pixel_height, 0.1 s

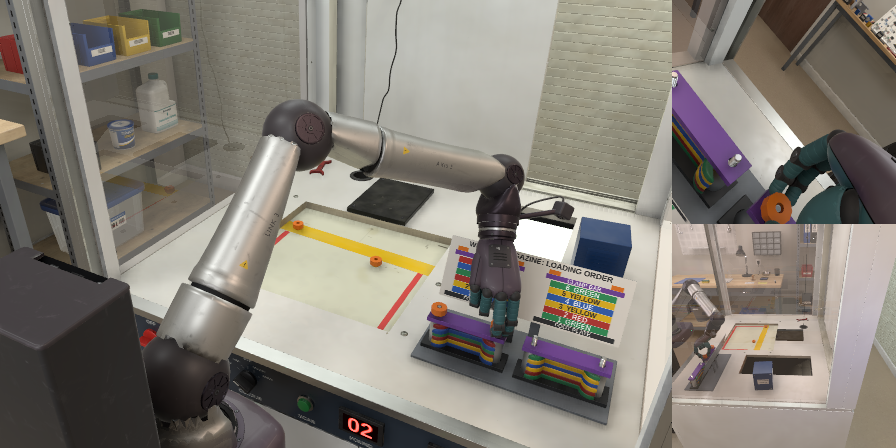R 271 603 753, 1 100 1, -14 1 -99, 18, tips 14 29 124, 23 63 125, 6 62 125, -10 43 56, -22 42 51. Base. Camera 693, 0 49 87, 100 -1 0

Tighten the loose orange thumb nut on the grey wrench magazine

R498321091499539502485t504518495i499492498m500494498r500500500l500500500
